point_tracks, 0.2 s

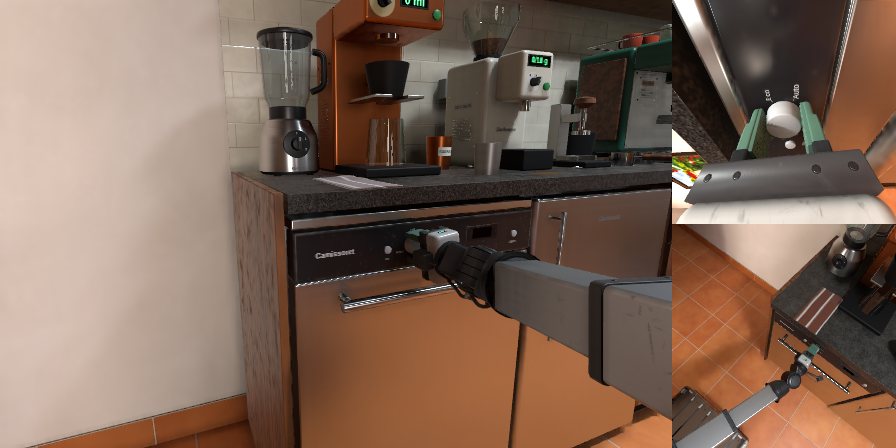R 167 45 785, -38 -19 91, 12 96 25, 39. Camera 988, -1 -98 -21
0: (454.6, 260.8, 0.677)
1: (415.0, 231.1, 0.778)
2: (416.9, 258.2, 0.793)

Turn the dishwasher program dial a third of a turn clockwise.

0: (454.7, 260.1, 0.676)
1: (417.7, 231.3, 0.780)
2: (414.9, 256.3, 0.789)
